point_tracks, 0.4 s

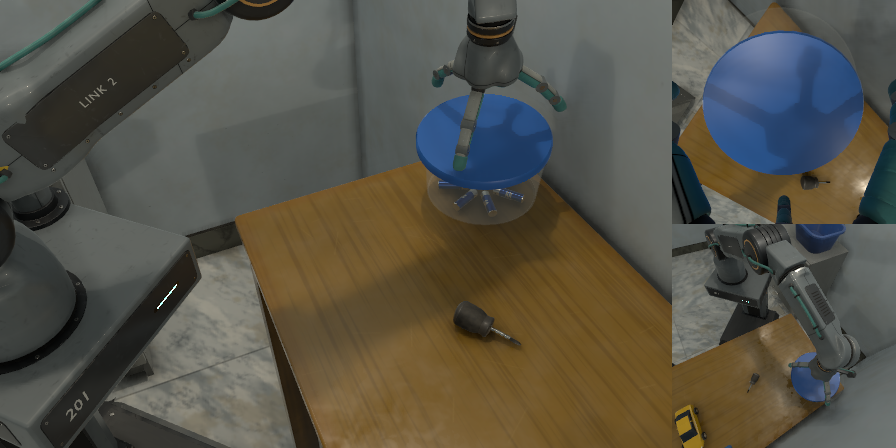R 221 -151 945, 13 66 74, 54 58 -61, 142, tips 0 -108 127, 94 55 130, -95 55 129. Camera 703, -7 -73 -68
0: (487.5, 52.4, 0.856)
1: (447.9, 96.4, 0.994)
2: (522.8, 149.3, 0.896)
3: (0.000, -0.108, 0.127)
4: (0.094, 0.055, 0.130)
5: (-0.095, 0.055, 0.129)

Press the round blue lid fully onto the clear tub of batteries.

0: (486.7, 74.3, 0.882)
1: (447.6, 114.2, 1.020)
2: (520.2, 167.8, 0.922)
3: (0.000, -0.109, 0.127)
4: (0.095, 0.056, 0.128)
5: (-0.096, 0.056, 0.128)
